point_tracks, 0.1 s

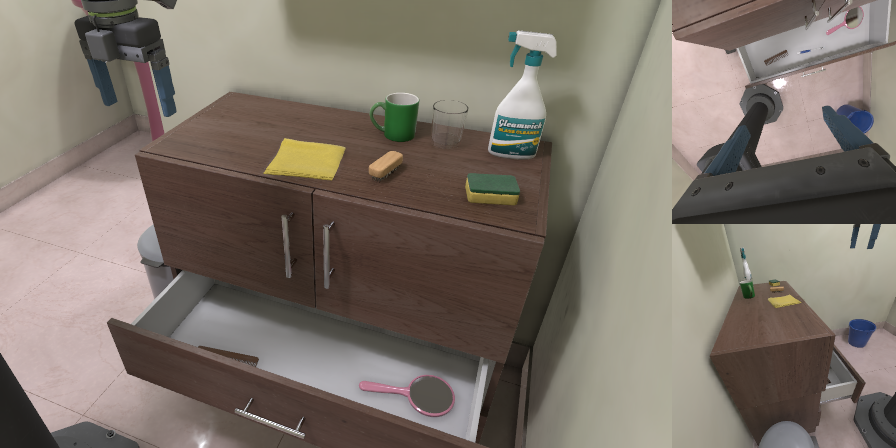R -304 -188 744, 2 79 61, 93 22 -31, 104. Camera 1042, 0 -81 -59
0: (114.2, 18.8, 0.671)
1: (105.6, 95.2, 0.763)
2: (170.3, 106.6, 0.725)

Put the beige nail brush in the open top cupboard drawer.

0: (151.2, 29.2, 0.693)
1: (145.0, 101.2, 0.790)
2: (203.7, 111.7, 0.750)
